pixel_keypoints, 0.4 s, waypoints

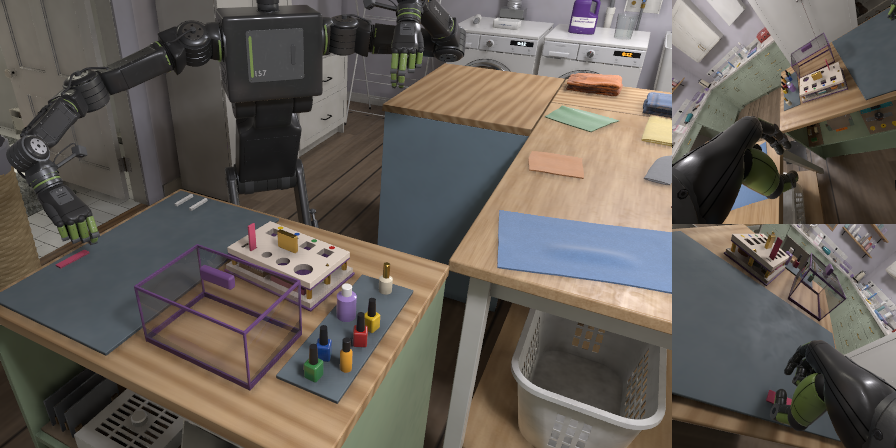R -563 41 1228, 2 85 52, 80 30 -52, 13, tips 17 27 106, 17 67 108, 7 43 74, -10 40 66, -21 39 59. L 157 -362 1374, -1 87 49, 13 -49 86, 32, tips 15 -23 124, 24 -70 125, 7 -70 125, -10 -41 66, -21 -39 60. Base. Camera 698, 1 -87 -50

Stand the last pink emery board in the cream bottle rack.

R235473516245540511252545515t500500500i500500500m500500500r500500500l500500500 L564210500561281498561288502t500500500i500501500m500501500r500500500l500500500 B500500500
